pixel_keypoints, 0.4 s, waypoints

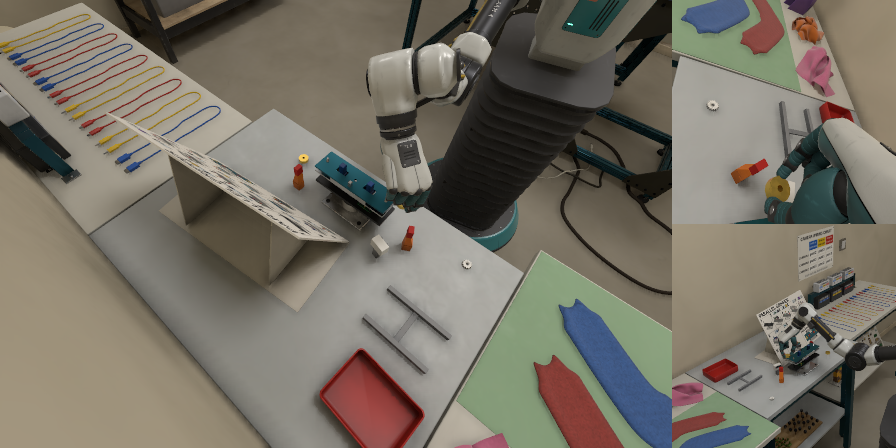R 134 -47 599, -1 50 87, 33 82 -46, 10, tips 15 30 124, 15 65 126, 7 45 63, -10 43 56, -22 42 51. Base. Camera 630, 2 -50 -87

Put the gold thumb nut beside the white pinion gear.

R618471513595515507599528515t501507498i501492498m500500500r500500501l500500500 B500500500
